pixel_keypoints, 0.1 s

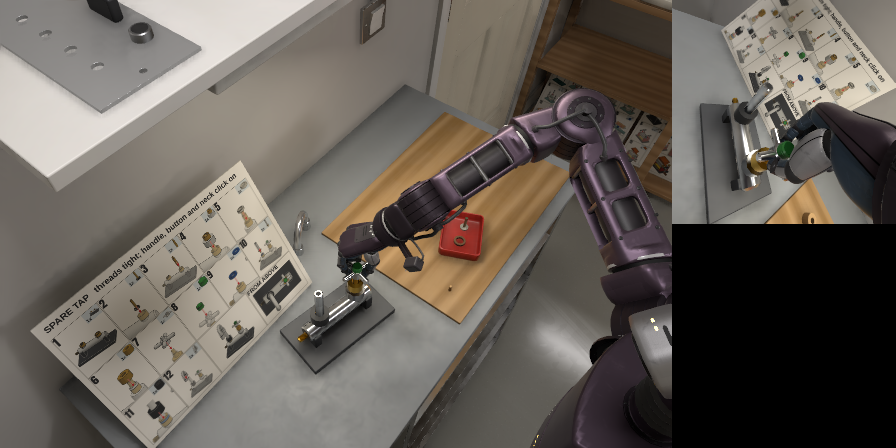R 36 83 968, 1 61 79, -99 -8 8, 8, tips 13 25 104, 13 53 105, 5 38 53, -8 36 47, -19 35 43. Base. Camera 965, -1 -61 -79

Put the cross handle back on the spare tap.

R521510504525572503514571503t501510497i501489497m500500500r500500500l500500500 B500500500
